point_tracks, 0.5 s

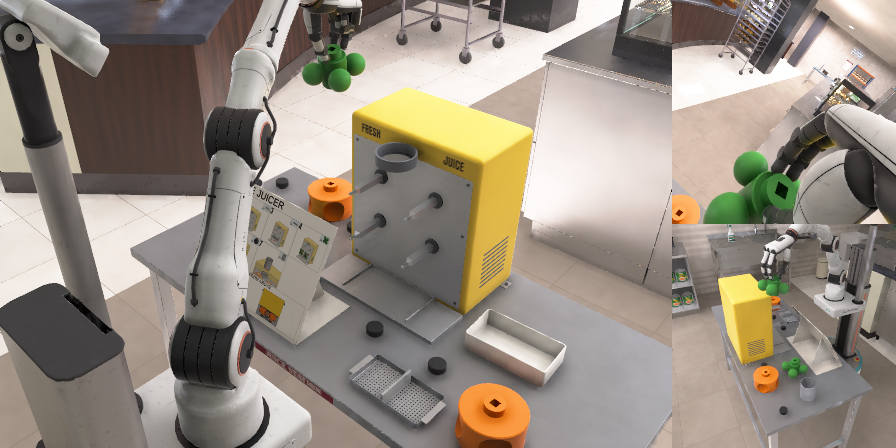R -11 -419 1621, 11 67 73, 50 -68 55, 41, tips 21 36 176, 33 95 178, 8 100 178, -14 60 79, -31 60 72. Base. Camera 1135, -1 -83 -56
0: (324.4, 1.5, 1.533)
1: (324.2, 54.2, 1.604)
2: (336.9, 40.6, 1.638)
3: (0.021, 0.036, 0.176)
4: (0.033, 0.095, 0.178)
5: (0.008, 0.100, 0.178)
6: (-0.014, 0.060, 0.079)
7: (-0.031, 0.060, 0.072)
base: (0.000, 0.000, 0.000)

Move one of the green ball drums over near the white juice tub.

0: (366.9, -3.9, 1.451)
1: (365.6, 50.7, 1.522)
2: (374.8, 42.4, 1.545)
3: (0.025, 0.074, 0.163)
4: (0.031, 0.074, 0.172)
5: (0.008, 0.080, 0.171)
6: (-0.015, 0.060, 0.079)
